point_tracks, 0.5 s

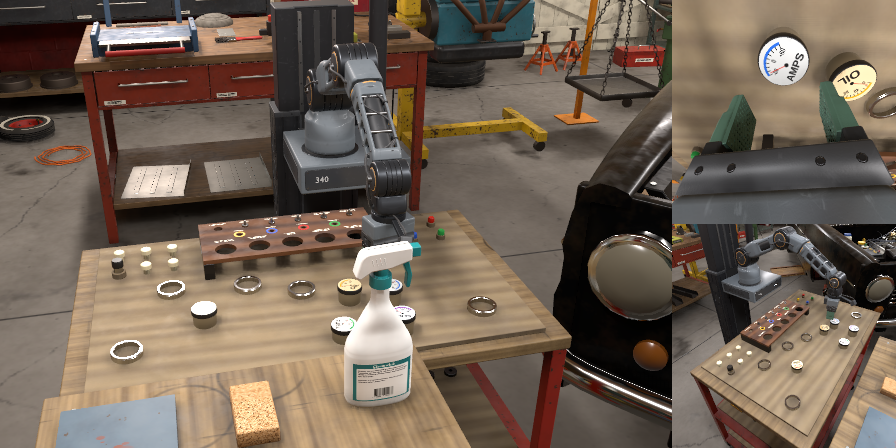R 106 78 1508, 0 90 44, -90 19 -39, 68. Base. Camera 845, 0 -89 -45
0: (387.7, 208.2, 1.455)
1: (404.1, 256.1, 1.525)
2: (367.1, 265.0, 1.491)
base: (0.000, 0.000, 0.000)

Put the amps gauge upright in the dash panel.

0: (389.8, 208.4, 1.440)
1: (406.3, 256.8, 1.510)
2: (368.9, 265.8, 1.476)
